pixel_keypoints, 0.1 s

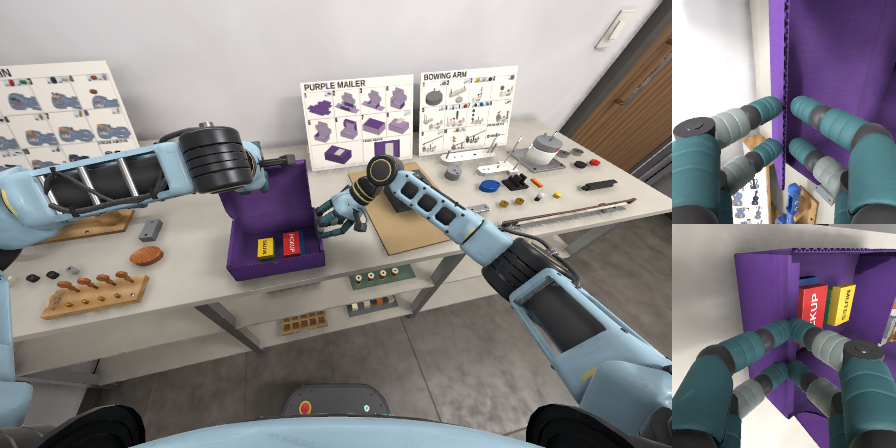R -34 14 594, -64 58 50, -74 -29 -60, 0, tips 18 -1 129, 19 9 131, -19 9 132, -19 -4 129. L -178 -119 486, -16 -19 97, 13 97 22, 6, tips 18 12 129, 19 -10 127, -19 -10 128, -19 12 129. Base. Head 0 50. Camera 545, 0 -64 -77

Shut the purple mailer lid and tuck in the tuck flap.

R516466512489511511483508512t500502499i500491497m500488495r500504498 L398347479418409478415377499t500508502i500490503m500490503r500509501 B500500500
